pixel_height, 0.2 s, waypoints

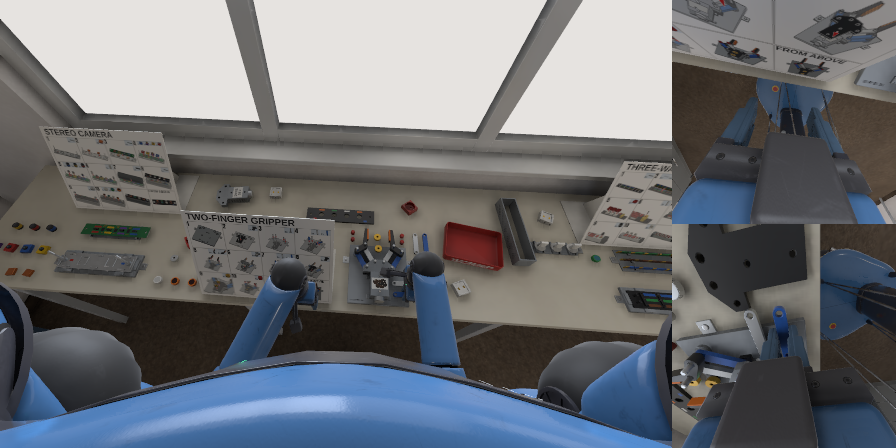R 221 851 255, 0 100 0, -6 0 -100, 15. L -101 785 210, 0 100 0, 100 0 -7, 72. Base. Camera 886, 0 86 51, 100 0 0

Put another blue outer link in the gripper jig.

R405294025501500501515 L299302101 B500500500
